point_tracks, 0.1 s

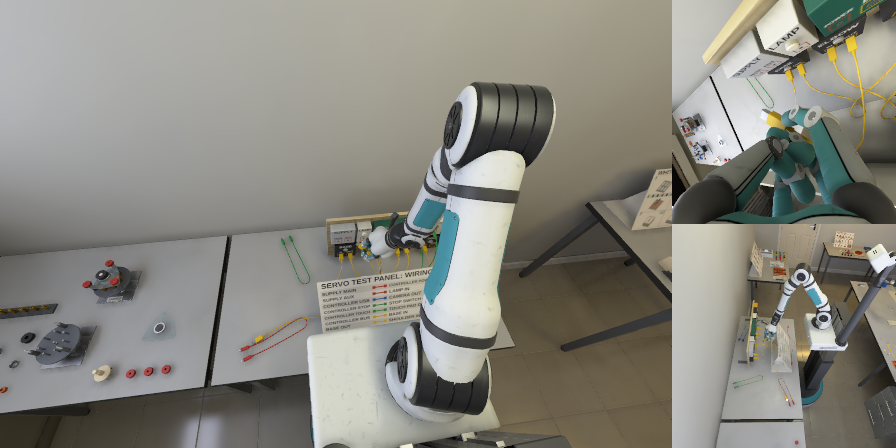R 107 85 933, -43 25 87, 18 96 -19, 23, tips 0 33 86, 12 -7 145, -6 -11 125, -10 9 144, 18 6 101. Base. Camera 1875, 0 -60 -80
0: (385.6, 240.4, 0.828)
1: (364.2, 241.2, 0.937)
2: (366.6, 253.2, 0.928)
3: (0.000, 0.033, 0.086)
4: (0.012, -0.007, 0.145)
5: (-0.006, -0.011, 0.125)
6: (-0.010, 0.009, 0.144)
7: (0.018, 0.006, 0.101)
base: (0.000, 0.000, 0.000)

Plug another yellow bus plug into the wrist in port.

0: (400.4, 240.0, 0.824)
1: (380.0, 239.6, 0.938)
2: (381.1, 251.5, 0.929)
3: (0.000, 0.028, 0.100)
4: (-0.005, 0.003, 0.132)
5: (-0.015, -0.020, 0.106)
6: (0.004, -0.003, 0.133)
7: (0.021, 0.007, 0.091)
